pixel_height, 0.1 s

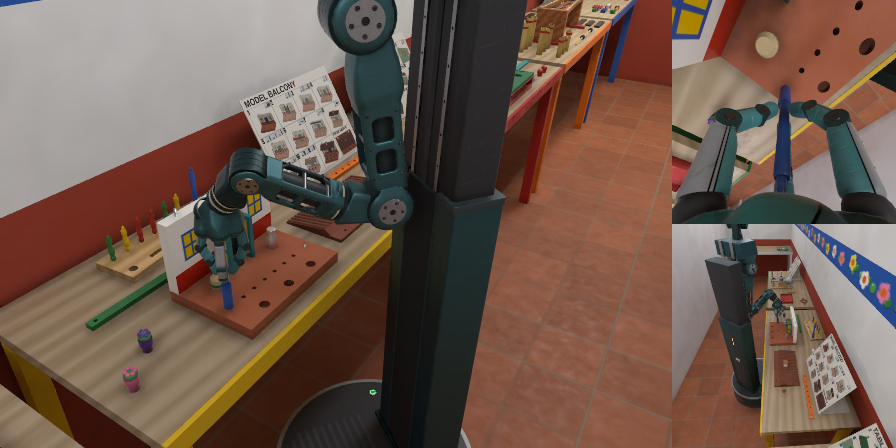R -219 650 875, -2 100 0, 92 2 -39, 16, tips 0 -17 152, 14 8 152, -14 8 153. Base. Camera 774, 0 53 85, 100 0 0

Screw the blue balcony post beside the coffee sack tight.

R223269124500499500501i500500500m500500500 B500500500
